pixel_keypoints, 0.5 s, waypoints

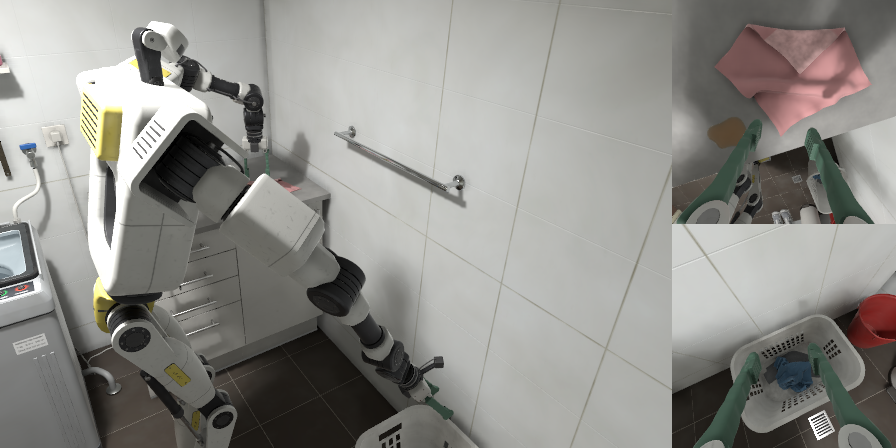R 300 515 1423, 61 59 53, 28 47 -84, 74. L -329 -208 2059, -1 88 48, 100 -1 5, 68. Camera 1776, 1 -88 -48

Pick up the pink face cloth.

R580737500 L419390504432430504411430504
